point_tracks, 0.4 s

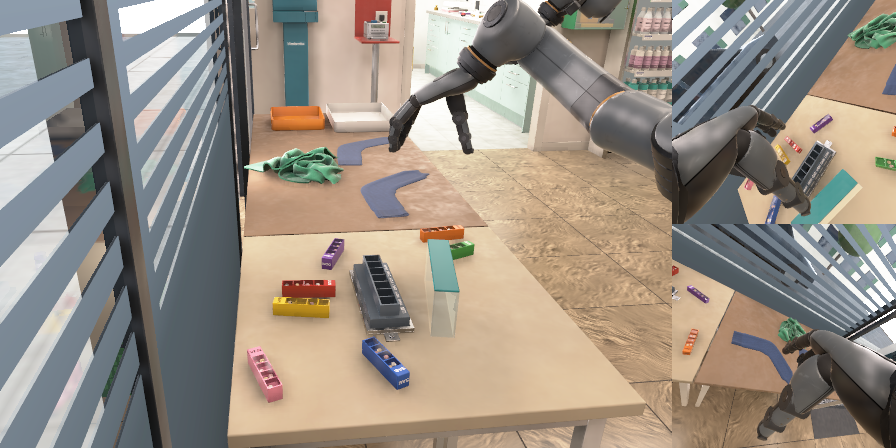R 432 -363 1354, -1 92 40, -96 -12 26, 71, tips 17 -13 122, 29 105 124, 6 44 75, -13 40 67. L 164 -136 958, -1 92 40, 96 12 -27, 96, tips 17 13 122, 29 -106 123, 6 -107 125, -18 -107 121. Base. Camera 552, 1 -92 -40
0: (521.3, 19.5, 1.306)
1: (534.1, 73.4, 1.342)
2: (494.9, 71.4, 1.366)
3: (0.017, -0.013, 0.122)
4: (0.029, 0.105, 0.124)
5: (0.006, 0.044, 0.075)
6: (-0.013, 0.040, 0.067)
10: (436.8, 70.7, 0.910)
11: (465.9, 145.8, 0.942)
12: (397.7, 140.1, 0.973)
13: (0.017, 0.013, 0.122)
14: (0.029, -0.106, 0.123)
15: (0.006, -0.107, 0.125)
16: (-0.018, -0.107, 0.121)
base: (0.000, 0.000, 0.000)

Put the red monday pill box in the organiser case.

0: (520.9, 19.6, 1.303)
1: (533.8, 73.5, 1.339)
2: (494.5, 71.6, 1.363)
4: (0.029, 0.105, 0.123)
6: (-0.013, 0.040, 0.066)
10: (436.9, 71.0, 0.906)
11: (466.1, 146.3, 0.939)
12: (397.6, 140.5, 0.970)
base: (0.023, 0.001, 0.069)
